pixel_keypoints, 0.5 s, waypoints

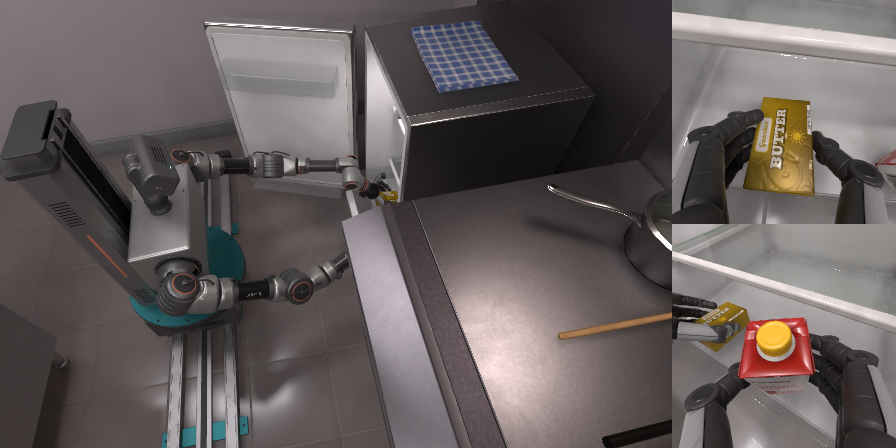R 233 -9 1722, 62 -11 78, 68 56 -46, 50, tips 0 -37 145, 23 29 146, 0 30 146, -23 30 146. L 229 -120 1861, 71 29 64, 22 78 -59, 56, tips 0 37 145, 23 -31 147, 0 -37 147, -23 -38 146. Base. Camera 1575, -5 -59 -80

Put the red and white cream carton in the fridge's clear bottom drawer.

R539503507549493505560504509t500523494i500488497m500488497r500488497 L533448506552469508548455503t500479495i500512498m500516497r500508499 B500500500
